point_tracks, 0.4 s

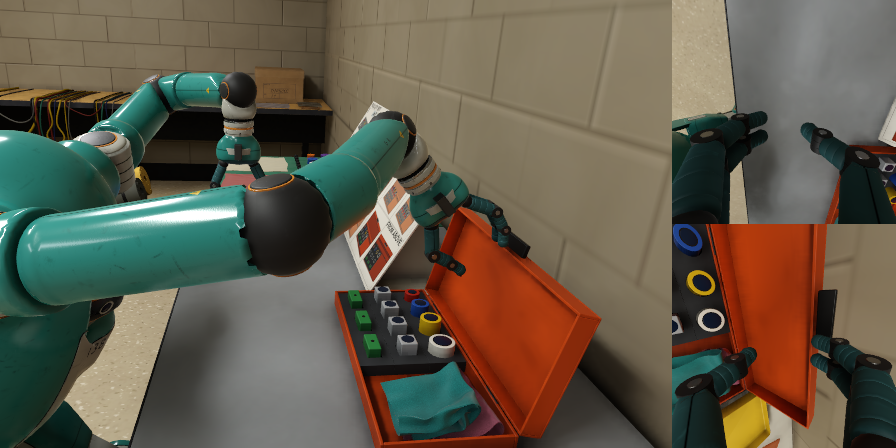R 221 43 808, 62 70 35, 77 -63 -11, 60, tips 0 -39 145, 12 38 146, -12 38 146. L -208 -46 1113, -6 94 34, 99 1 15, 36, tips 0 27 146, 12 -26 147, -12 -26 147. Base. Camera 518, 5 -94 -34
0: (434.1, 194.8, 0.766)
1: (456.5, 266.3, 0.812)
2: (497.5, 234.5, 0.803)
3: (0.000, -0.039, 0.145)
4: (0.012, 0.038, 0.146)
5: (-0.012, 0.038, 0.146)
10: (237.8, 146.1, 1.073)
11: (251.2, 201.6, 1.118)
12: (224.6, 201.2, 1.109)
13: (0.000, 0.027, 0.146)
14: (0.012, -0.026, 0.147)
15: (-0.012, -0.026, 0.147)
base: (0.000, 0.000, 0.000)

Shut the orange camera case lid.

0: (437.1, 192.8, 0.785)
1: (467.4, 258.8, 0.831)
2: (504.4, 223.3, 0.819)
10: (237.9, 146.2, 1.073)
11: (251.2, 201.8, 1.118)
12: (224.6, 201.3, 1.109)
